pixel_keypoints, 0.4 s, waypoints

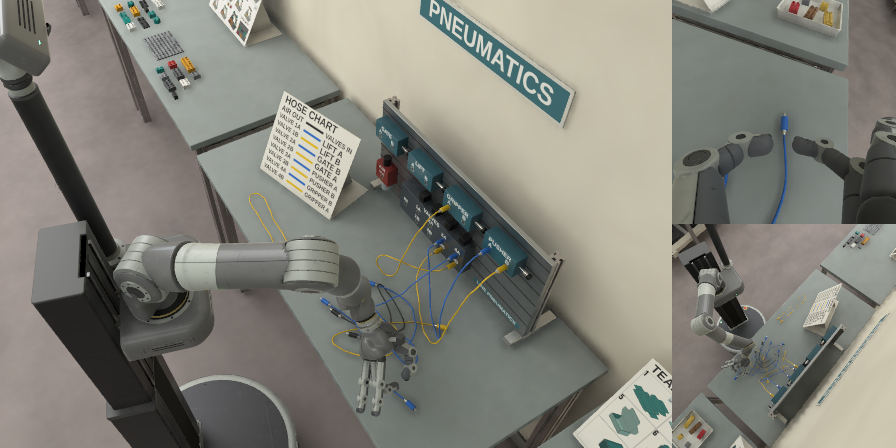R 171 417 1549, 46 88 15, -71 46 -53, 22, tips 0 -25 157, 30 120 161, 0 20 159, -30 123 159. Base. Camera 1515, -2 -64 -76

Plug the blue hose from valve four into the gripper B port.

R544681500571732500558748498t500501501i500505496m500502501r500501499
